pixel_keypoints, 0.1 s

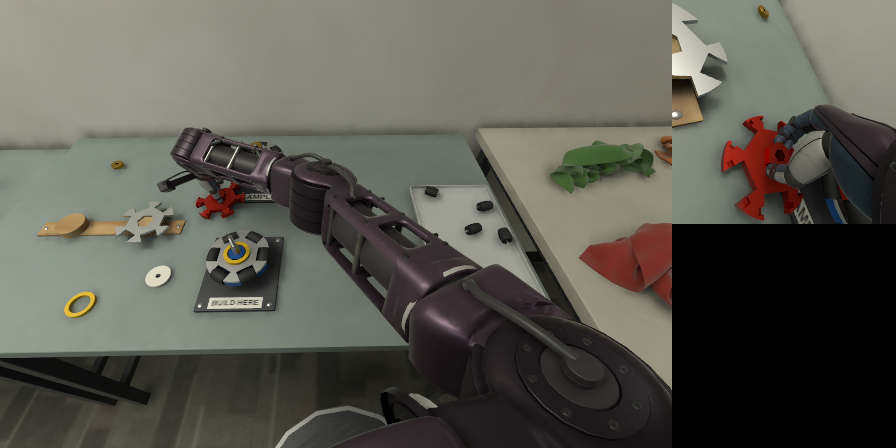R -285 -70 688, 11 64 76, -51 -62 59, 24, tips 13 20 104, 21 56 105, 6 57 105, -8 34 51, -17 34 45. Base. Head -31 50. Camera 512, 0 -64 -77

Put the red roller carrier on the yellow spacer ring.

R355390489382458497378448485t503530488i497485495m498485494r500500499l500501499 B500500500
